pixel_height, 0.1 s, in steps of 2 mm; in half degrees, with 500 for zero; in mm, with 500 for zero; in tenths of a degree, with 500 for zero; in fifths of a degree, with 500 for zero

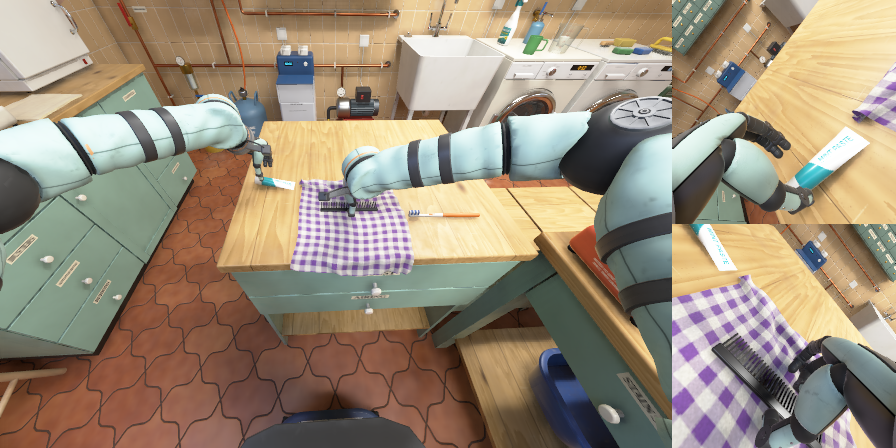R 39 418 417, 0 100 0, -6 0 100, 31, tips 13 10 91, 13 69 91, 5 37 62. L -187 370 500, 0 100 1, -10 1 -99, 47, tips 12 -9 104, 18 -69 105, 4 -69 106. Base. Head -3 34. Camera 1245, 1 76 64, 100 -1 0

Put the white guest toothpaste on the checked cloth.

R348201419500500500501t500500500i500500500m500500500 L264170435500500500501t500500500i500501500m500501500 B500500500 E500501
